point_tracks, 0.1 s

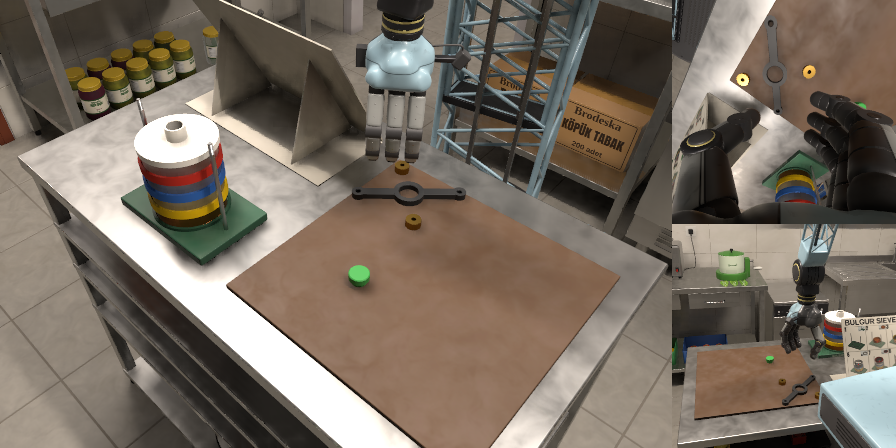R 94 -147 956, 0 72 69, -12 69 -72, 64, tips 0 -45 176, 30 42 178, 0 43 178, -30 42 178. Base. Camera 718, -1 -72 -69
0: (398.1, 66.6, 0.873)
1: (393.6, 118.8, 0.986)
2: (391.3, 148.5, 0.926)
3: (0.000, -0.045, 0.176)
4: (0.030, 0.042, 0.178)
5: (0.000, 0.043, 0.178)
6: (-0.030, 0.042, 0.178)
base: (0.000, 0.000, 0.000)

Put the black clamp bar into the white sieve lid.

0: (414.7, 76.8, 0.898)
1: (406.9, 126.6, 1.011)
2: (410.0, 156.0, 0.951)
3: (0.000, -0.044, 0.176)
6: (-0.030, 0.043, 0.178)
